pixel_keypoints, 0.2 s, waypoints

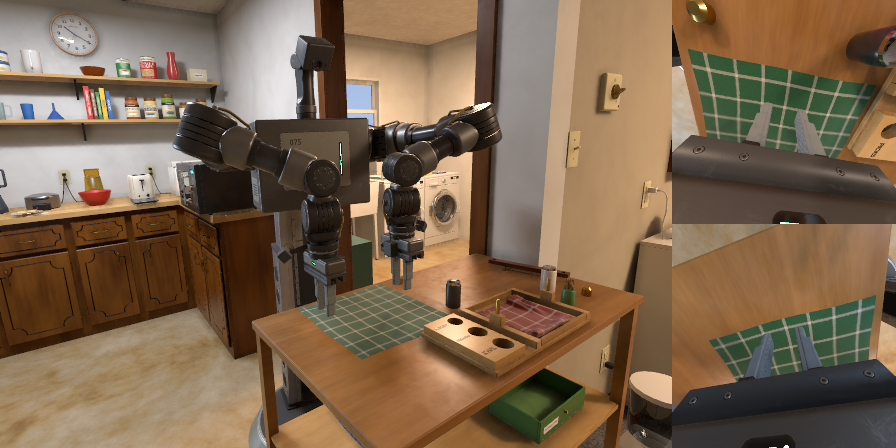R -22 184 828, 4 97 22, -50 -17 85, 31. L 167 148 948, 4 98 21, 50 16 -85, 32. Base. Camera 1273, -4 -98 -21

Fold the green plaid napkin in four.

R495557519504638520492626517 L570529512578601512564592510 B500500500
